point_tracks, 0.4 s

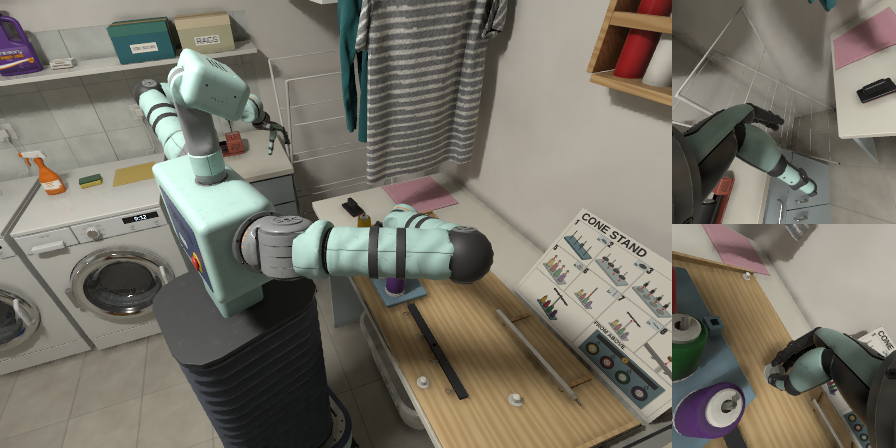R 237 92 1034, 6 80 60, 78 -41 47, 8, tips 13 27 104, 20 47 105, 5 49 105. L -211 -286 1347, 6 80 60, -54 53 -65, 81, tips 13 10 103, 18 -89 104, 3 -90 105. Base. Camera 861, -6 -80 -60
0: (421.8, 221.5, 0.962)
1: (414.9, 257.4, 1.027)
2: (421.6, 252.9, 1.040)
3: (0.013, 0.027, 0.104)
4: (0.020, 0.047, 0.105)
5: (0.005, 0.049, 0.105)
10: (273.2, 114.5, 1.275)
11: (269.3, 151.5, 1.315)
12: (286.8, 140.9, 1.380)
13: (0.013, 0.010, 0.103)
14: (0.018, -0.089, 0.104)
15: (0.003, -0.090, 0.105)
base: (0.000, 0.000, 0.000)

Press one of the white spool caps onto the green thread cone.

0: (394.5, 201.2, 0.981)
1: (390.3, 237.1, 1.049)
2: (395.2, 234.2, 1.058)
3: (0.014, 0.034, 0.102)
4: (0.019, 0.043, 0.103)
5: (0.005, 0.046, 0.104)
10: (273.1, 114.5, 1.276)
11: (269.3, 151.5, 1.315)
12: (286.8, 140.9, 1.381)
